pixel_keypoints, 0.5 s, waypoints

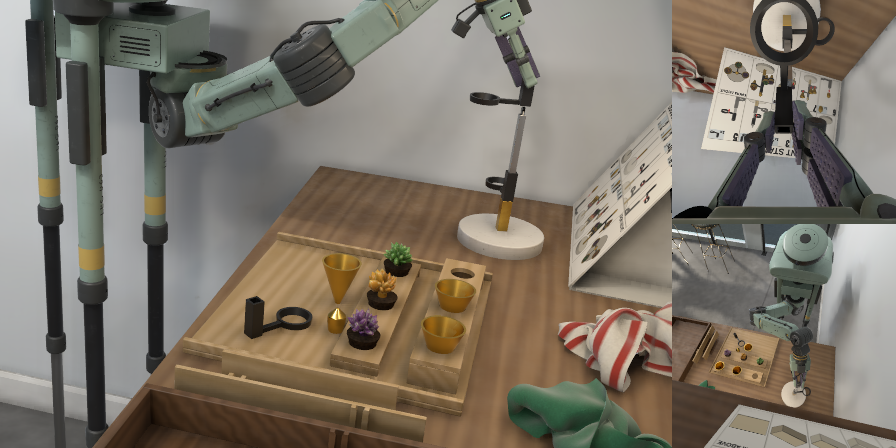R 331 -260 1461, 45 82 36, -3 -39 92, 18. Base. Camera 619, 9 -92 -39

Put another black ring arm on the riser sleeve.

R660195508688290511683285505 B500500500
